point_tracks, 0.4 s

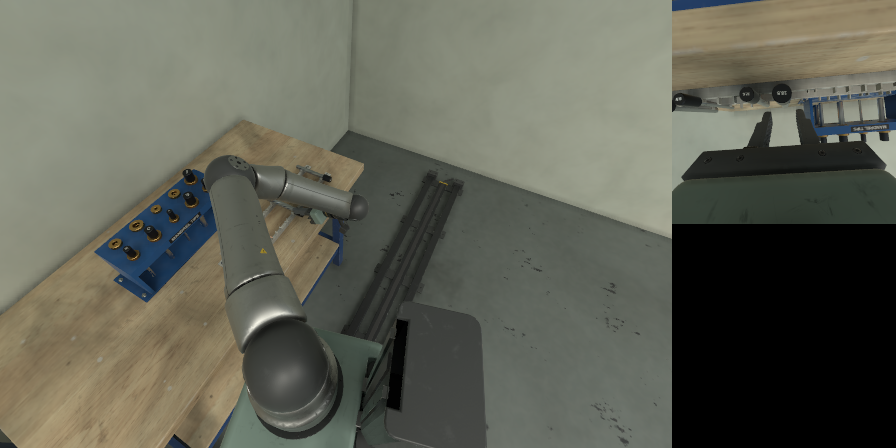R -117 -59 1000, -77 -6 63, -48 70 -53, 34. Base. Camera 829, 0 -60 -80
0: (327.0, 206.0, 0.924)
1: (303.9, 199.9, 1.014)
2: (295.0, 210.8, 0.986)
base: (0.000, 0.000, 0.000)

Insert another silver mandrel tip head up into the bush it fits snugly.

0: (326.6, 207.1, 0.929)
1: (303.7, 200.9, 1.020)
2: (294.9, 211.7, 0.991)
